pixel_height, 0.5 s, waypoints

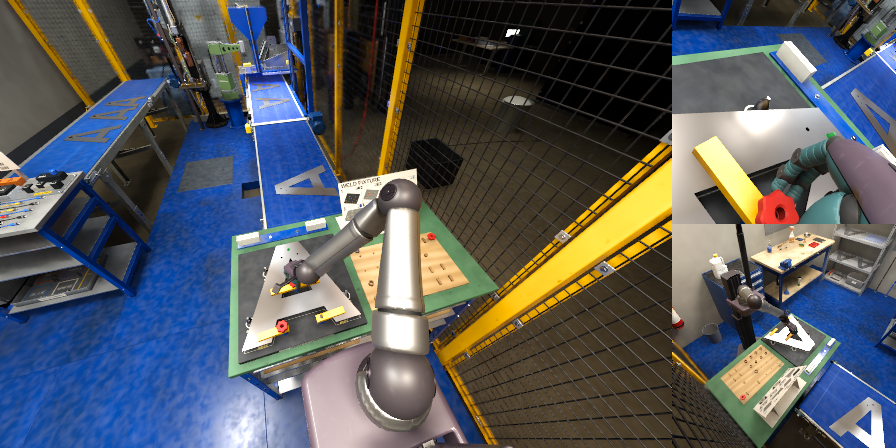R -165 806 450, -1 100 -1, -59 0 81, 33, tips 16 23 124, 25 71 125, 6 70 124, -10 43 56, -22 41 51. Base. Camera 896, 0 72 69, 100 0 0

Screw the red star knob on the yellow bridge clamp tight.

R293281091500645499486t503537486i497482495m500484494r500500500l501499501 B500500500
